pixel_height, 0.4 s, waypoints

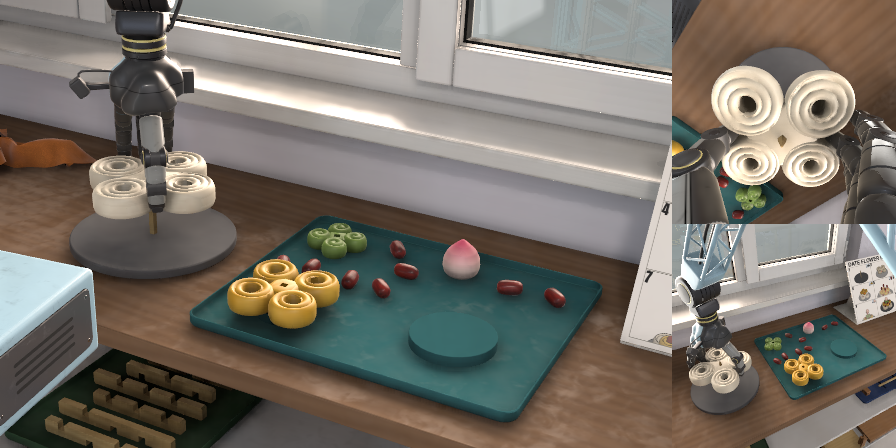R -248 610 1459, 0 100 0, -24 0 97, 116, tips 0 -73 176, 30 94 176, 0 66 178, -30 95 176. Camera 716, 1 42 91, 100 -2 0

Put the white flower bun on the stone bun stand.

R150180097501500500486t500512502i500500499m500481501r500500500
